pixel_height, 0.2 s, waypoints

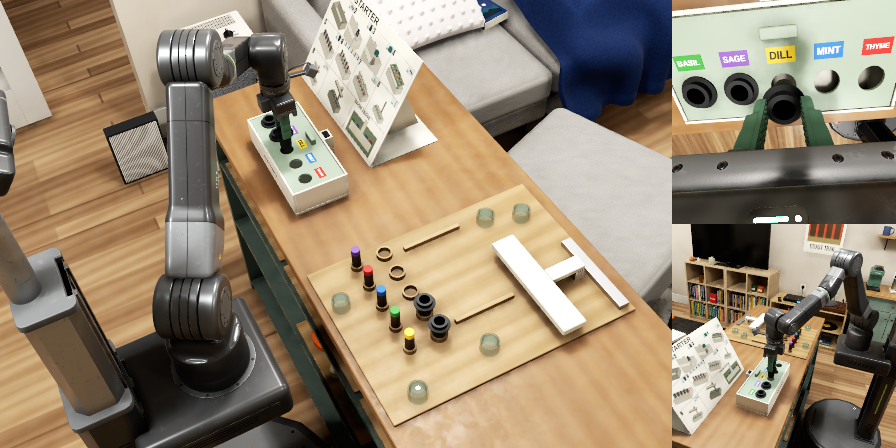R -233 1291 1442, 0 100 0, 42 0 -91, 32. Base. Camera 1432, -6 75 66, 100 8 0

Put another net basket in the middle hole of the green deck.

R283132126500500500468 B500500500
